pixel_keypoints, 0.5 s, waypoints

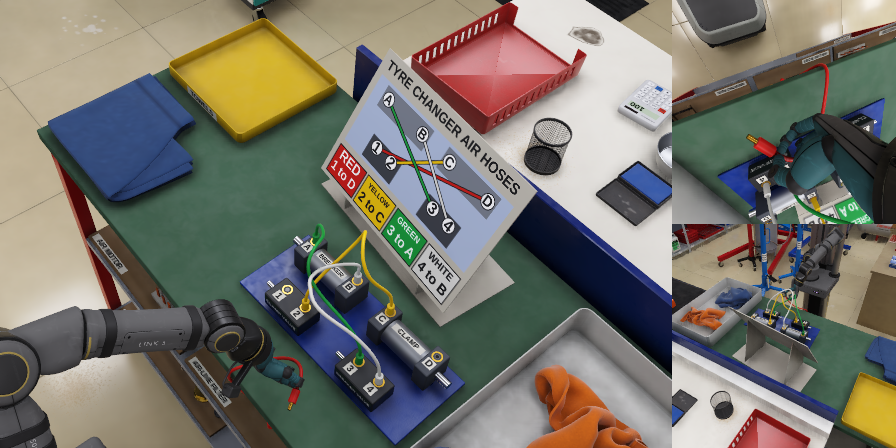R -57 267 1322, 83 50 23, -32 9 94, 0, tips 16 30 91, 18 45 92, 6 38 53. Base. Camera 1315, 4 -61 -80

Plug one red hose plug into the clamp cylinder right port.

R432701495493763479495753480t499508496i499493496m500500500
